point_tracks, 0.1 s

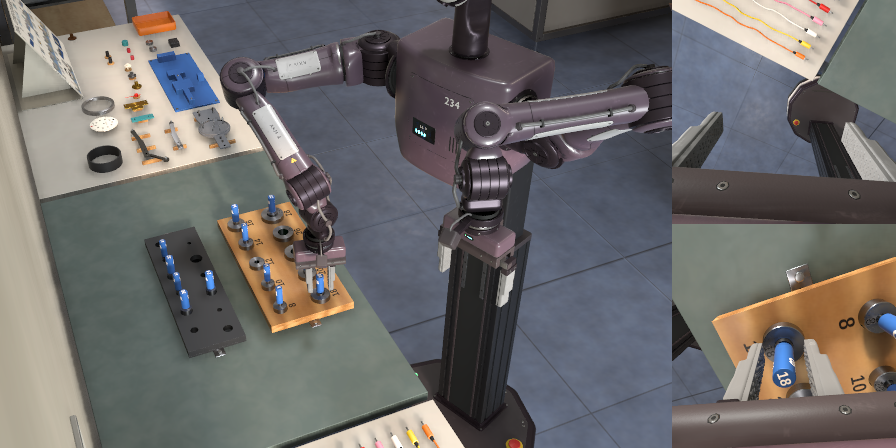R -36 138 1936, 1 79 62, -99 11 -13, 36. L 227 93 1412, 1 78 62, -70 -43 56, 110. Base. Camera 1350, -1 -79 -62
0: (318.1, 243.2, 1.862)
1: (331.4, 282.5, 1.940)
2: (307.0, 285.4, 1.933)
10: (478.4, 222.5, 1.338)
11: (441.5, 261.3, 1.449)
12: (503.7, 298.3, 1.376)
base: (0.000, 0.000, 0.000)

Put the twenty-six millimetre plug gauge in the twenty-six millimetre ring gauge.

0: (318.1, 241.3, 1.859)
1: (331.4, 280.7, 1.937)
2: (306.9, 283.7, 1.930)
10: (478.5, 222.2, 1.338)
11: (441.6, 261.1, 1.449)
12: (503.8, 298.0, 1.376)
